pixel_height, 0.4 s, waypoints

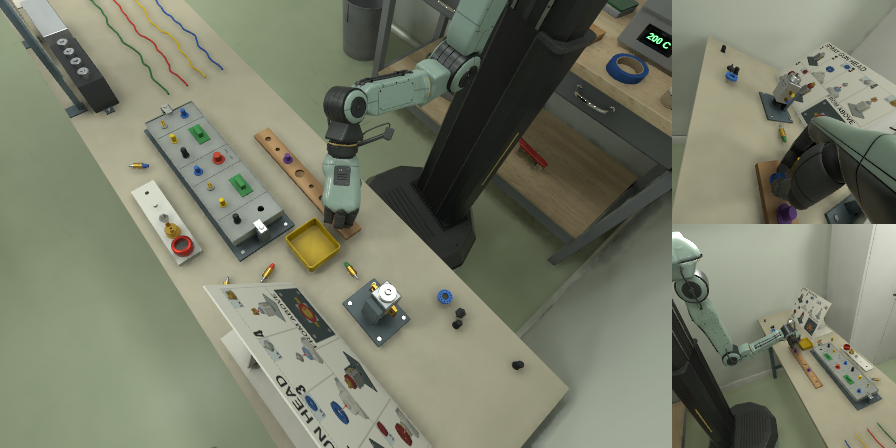R 55 761 423, 0 100 -5, -5 -5 -100, 0, tips 20 42 148, 22 68 150, 8 52 88, -13 48 79. Camera 799, 4 88 47, 100 -4 0

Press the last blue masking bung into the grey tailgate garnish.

R344212062500501500500t502517495i503484494m500500493r500500494
